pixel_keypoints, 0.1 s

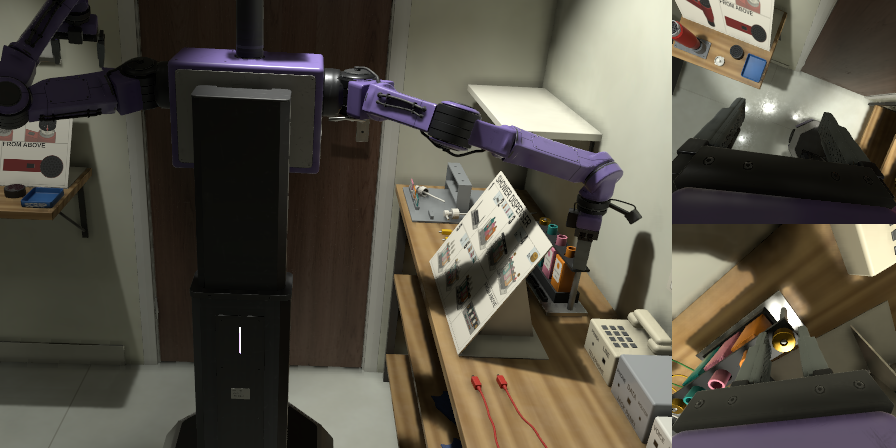R 553 81 1558, -5 91 41, -37 36 -85, 36. L -651 -418 1749, -20 64 74, 97 2 24, 94. Base. Camera 828, 5 -91 -41

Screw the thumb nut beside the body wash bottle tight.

R752479500741549490742554510 B500500500
